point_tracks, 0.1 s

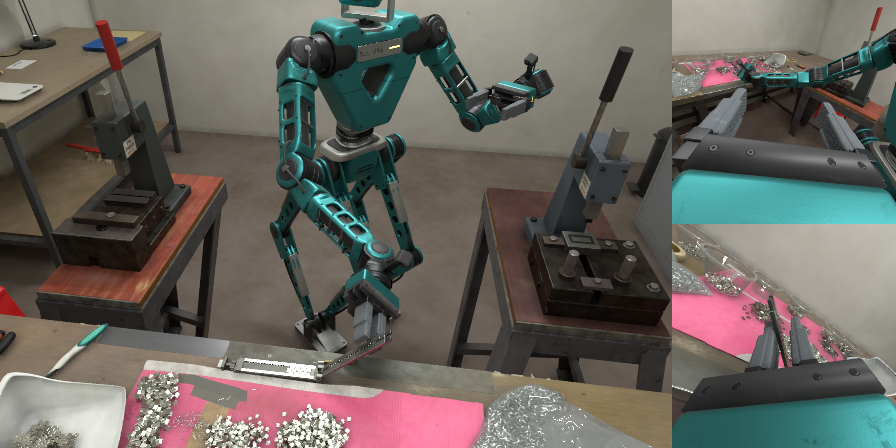R 53 190 804, -13 57 -81, -69 -64 -34, 20. L 366 -280 1185, -78 41 -47, -62 -41 67, 94. Camera 1464, 1 -82 -57
0: (372.0, 289.2, 0.902)
1: (375.3, 345.8, 0.811)
2: (358.9, 332.1, 0.798)
10: (517.1, 92.7, 1.241)
11: (468.0, 100.9, 1.223)
12: (507.0, 112.9, 1.146)

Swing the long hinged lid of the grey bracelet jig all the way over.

0: (373.0, 289.8, 0.900)
1: (379.5, 350.4, 0.818)
2: (365.6, 337.9, 0.799)
10: (517.1, 92.7, 1.241)
11: (467.9, 100.9, 1.223)
12: (507.0, 112.9, 1.146)
